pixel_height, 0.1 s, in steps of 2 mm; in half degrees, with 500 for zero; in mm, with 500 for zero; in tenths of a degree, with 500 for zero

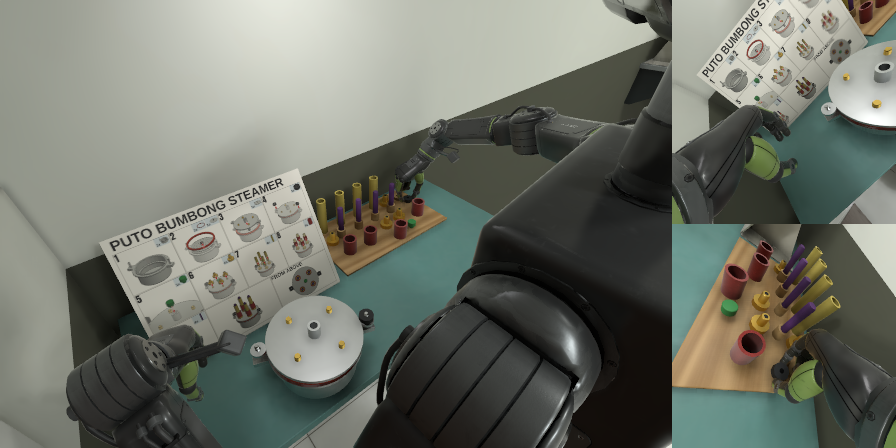R 197 625 915, 0 100 0, -97 0 -26, 12, tips 15 28 124, 16 66 125, 6 44 68, -10 41 61, -21 39 55. L -244 498 264, 0 100 0, 35 0 -94, 36, tips 15 -21 124, 24 -72 125, 7 -72 125, -10 -40 66, -21 -39 60. Base. Camera 1470, -4 62 78, 100 6 0

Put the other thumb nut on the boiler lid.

R407196422500500500488t502513496i502487496m500500498r500500498l500500498 L196376486500500500499t500500500m500500500r500500500l500500500 B500500500
